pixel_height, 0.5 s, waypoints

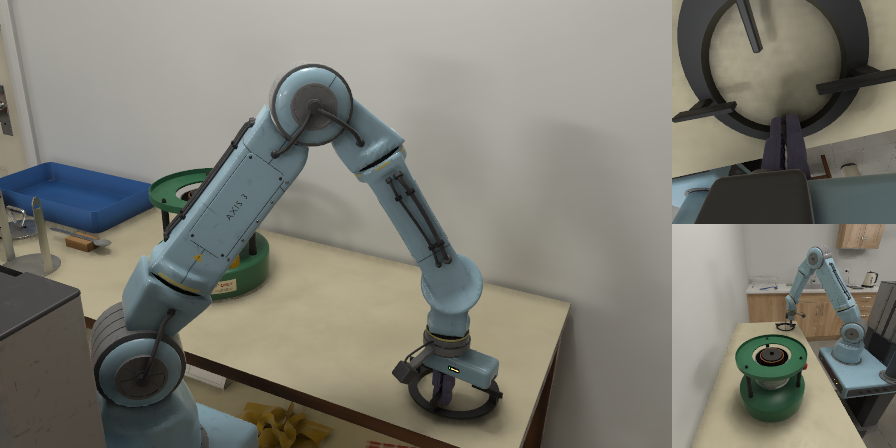R 170 644 807, 0 100 0, 81 0 -58, 3. Camera 668, 0 41 91, 100 -1 0

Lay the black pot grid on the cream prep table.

R438392021500500500514
